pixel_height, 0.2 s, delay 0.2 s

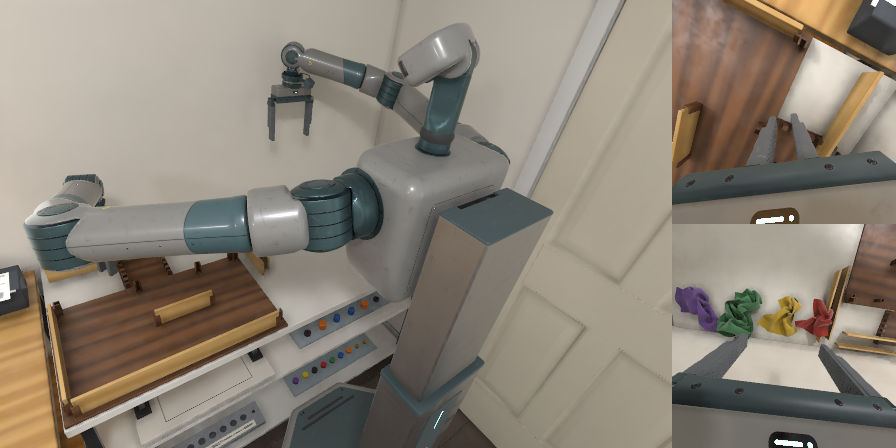R -106 483 1251, 0 100 0, -81 0 -59, 128. L -560 767 794, 0 100 0, -93 0 36, 25. Base. Camera 855, 7 56 83, 99 -12 0

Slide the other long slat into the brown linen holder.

R288133371500500500500 L120251089501535500495 B500500500
